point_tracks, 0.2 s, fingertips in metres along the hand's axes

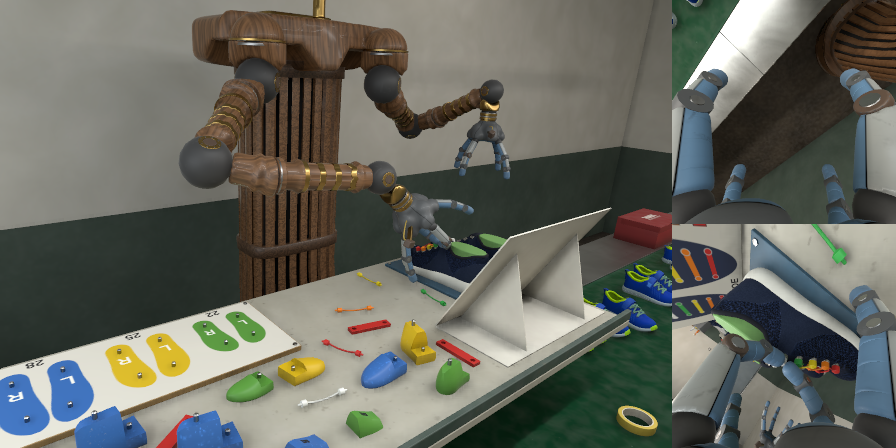R 286 55 1324, 64 59 49, -42 -27 87, 5, tips 0 -12 163, 121 0 175, -1 12 163, -120 0 175. L 544 -206 1824, -5 95 31, -79 15 -60, 195, tips 0 110 179, 110 0 179, 0 -110 179, -110 0 179. Base. Camera 557, 4 -95 -31
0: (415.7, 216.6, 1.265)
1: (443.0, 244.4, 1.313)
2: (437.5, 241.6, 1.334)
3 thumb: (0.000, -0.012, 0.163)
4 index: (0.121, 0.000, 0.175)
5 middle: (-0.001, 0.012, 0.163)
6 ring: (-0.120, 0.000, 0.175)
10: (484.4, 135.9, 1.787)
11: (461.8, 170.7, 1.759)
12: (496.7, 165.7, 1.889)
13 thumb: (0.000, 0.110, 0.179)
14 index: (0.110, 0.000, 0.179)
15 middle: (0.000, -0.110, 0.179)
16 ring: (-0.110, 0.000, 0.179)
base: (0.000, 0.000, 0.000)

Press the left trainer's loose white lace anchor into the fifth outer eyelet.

0: (416.4, 217.8, 1.266)
1: (444.6, 246.2, 1.310)
2: (436.8, 242.2, 1.341)
3 thumb: (0.000, -0.019, 0.163)
4 index: (0.140, 0.000, 0.162)
5 middle: (0.000, 0.018, 0.163)
6 ring: (-0.140, 0.000, 0.162)
10: (484.5, 136.0, 1.787)
11: (461.9, 170.8, 1.760)
12: (496.8, 165.8, 1.889)
